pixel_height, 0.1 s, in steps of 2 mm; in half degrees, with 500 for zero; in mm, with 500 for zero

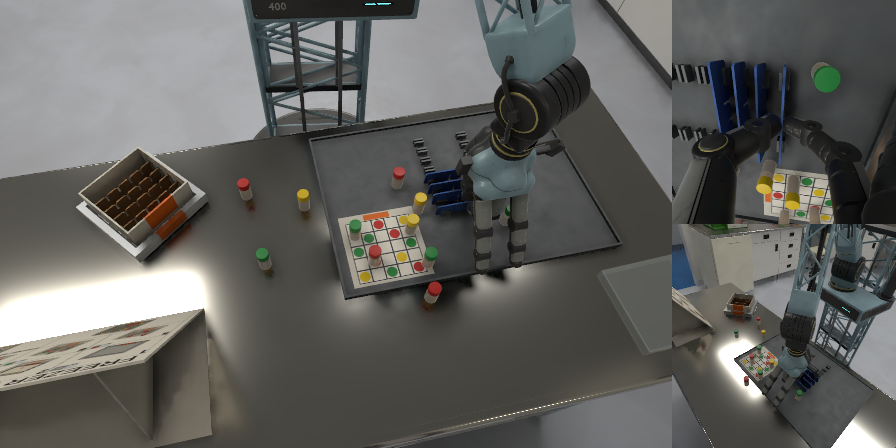R 242 669 443, -2 99 11, 20 11 -97, 0, tips 0 -14 175, 30 123 159, 0 8 177, -30 123 158. Camera 1583, 0 86 51, 100 0 0

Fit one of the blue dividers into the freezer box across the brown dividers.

R473198460488499498500t500508497i500493506m500492496r500492506
